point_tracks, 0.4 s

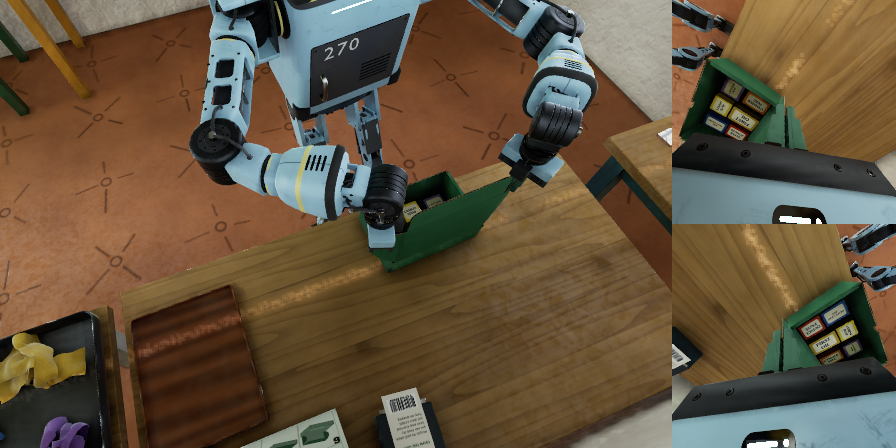R 86 38 883, 1 45 89, -2 -89 45, 2. L 405 -90 939, 2 44 90, 72 61 -32, 2. Base. Camera 999, -3 -48 -88
0: (379.8, 214.4, 0.776)
1: (375.1, 245.2, 0.878)
2: (374.5, 235.8, 0.888)
10: (533.7, 152.3, 0.832)
11: (516.3, 186.5, 0.936)
12: (508.1, 180.9, 0.943)
base: (0.000, 0.000, 0.000)

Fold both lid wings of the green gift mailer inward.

0: (377.9, 196.5, 0.798)
1: (374.5, 231.5, 0.896)
2: (377.4, 224.1, 0.905)
10: (515.5, 142.6, 0.849)
11: (503.0, 179.1, 0.949)
12: (494.2, 176.8, 0.954)
